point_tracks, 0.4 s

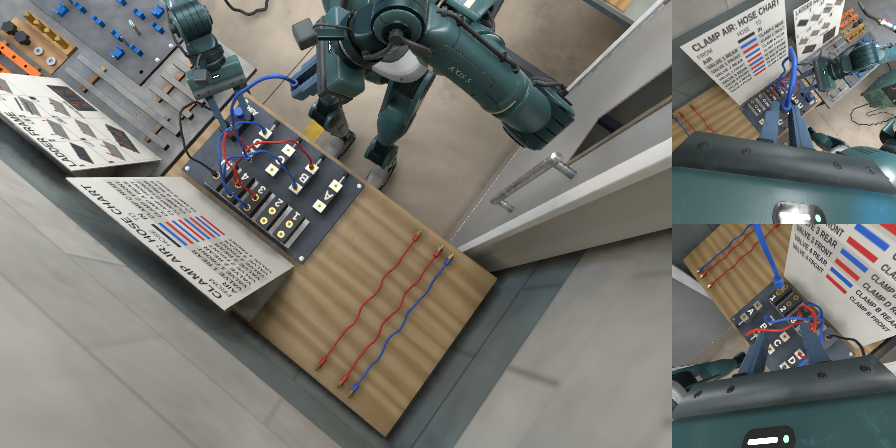R -223 -231 953, 23 72 66, -93 37 -7, 44. L -54 -210 662, -61 17 77, -4 -98 19, 14. Base. Camera 1208, 0 -19 -98
0: (210.5, 65.3, 0.873)
1: (247.3, 112.4, 0.955)
2: (219.6, 122.7, 0.950)
10: (350.0, 46.8, 0.569)
11: (299.6, 74.7, 0.665)
12: (300.1, 95.4, 0.658)
base: (0.000, 0.000, 0.000)

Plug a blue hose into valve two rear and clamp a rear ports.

10: (350.1, 46.8, 0.569)
11: (299.7, 78.9, 0.663)
12: (300.0, 91.1, 0.660)
